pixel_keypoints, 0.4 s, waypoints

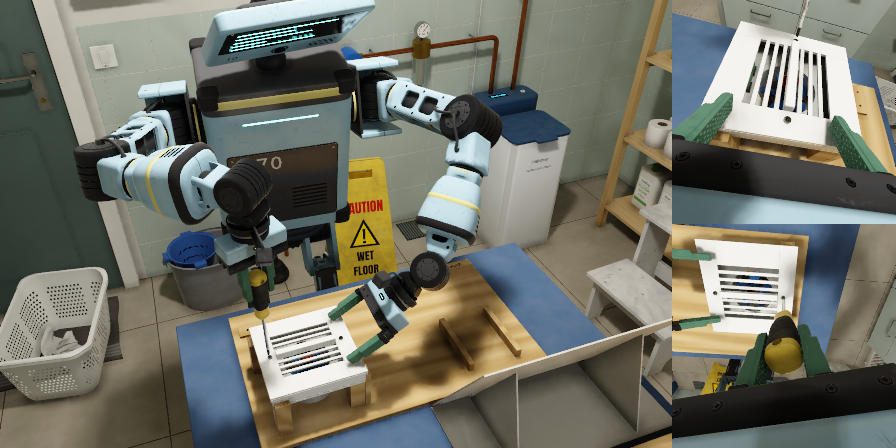R -135 112 1035, 4 81 59, -81 37 -45, 32. L 16 217 1163, -79 60 11, -30 -55 78, 109. Base. Camera 988, -3 -81 -59

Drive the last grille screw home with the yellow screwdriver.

R414514498423591495421602502 L556613503497634504518702504 B500500500
